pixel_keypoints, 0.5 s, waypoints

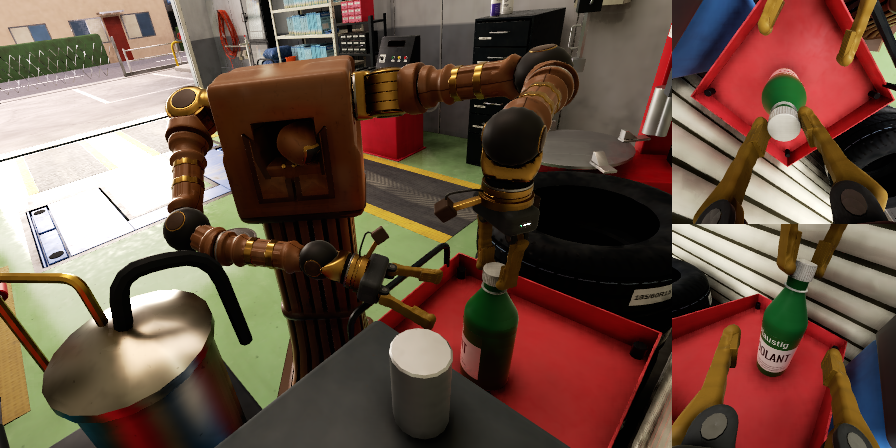R 165 126 648, 94 29 -19, -32 52 -79, 100. L 246 70 576, 12 86 50, -25 -47 85, 36. Camera 1395, -12 -85 -51

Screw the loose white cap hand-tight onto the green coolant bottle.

R528575500598574500589644500 L667473510654568484661580536
